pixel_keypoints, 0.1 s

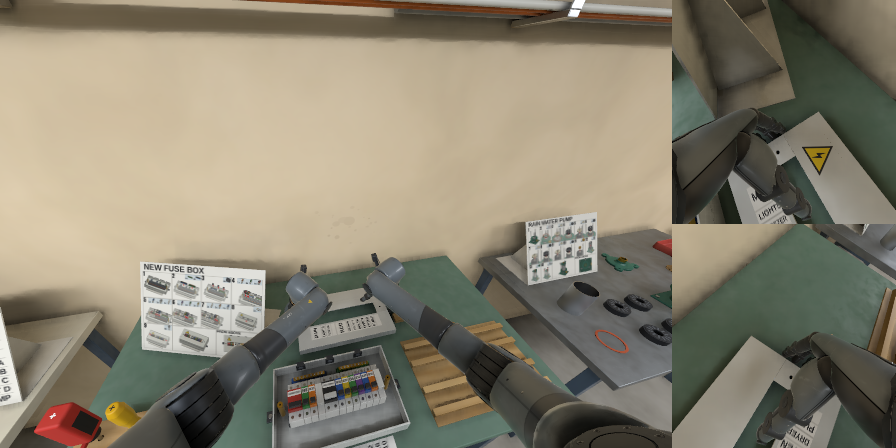R 152 293 859, -52 68 52, 83 26 49, 96, tips 17 -13 122, 29 105 124, 6 107 124, -18 107 121. L -106 327 809, 45 55 71, 86 -49 -16, 96, tips 17 13 122, 29 -105 124, 6 -107 125, -18 -107 121. Base. Head -14 34. Camera 1617, 0 -83 -56

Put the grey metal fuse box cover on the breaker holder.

R558588498527611501547614495t500500500i500501500m500500500r500500500 L451619501484623501458643501t500500500i500499500m500500500r500501500 B500500500 E500500
